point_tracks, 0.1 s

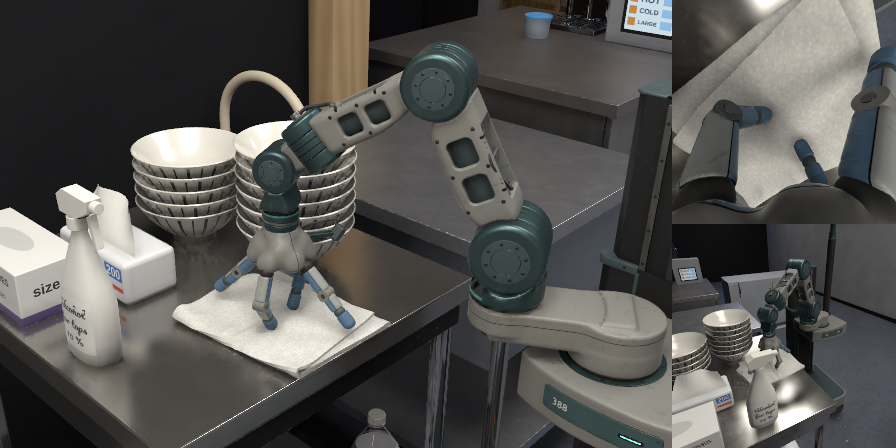R -90 146 1409, -1 90 43, -46 37 -80, 50, tips 0 -34 157, 124 0 138, 0 34 157, -124 0 138. Camera 1583, 1 -90 -43
0: (280.3, 246.0, 1.358)
1: (291.8, 300.4, 1.437)
2: (270.5, 319.3, 1.382)
3: (0.000, -0.034, 0.157)
4: (0.124, 0.000, 0.138)
5: (0.000, 0.034, 0.157)
6: (-0.124, 0.000, 0.138)

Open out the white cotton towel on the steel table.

0: (288.9, 244.4, 1.355)
1: (300.4, 299.0, 1.435)
2: (278.7, 318.0, 1.378)
3: (0.000, -0.035, 0.157)
5: (0.000, 0.034, 0.158)
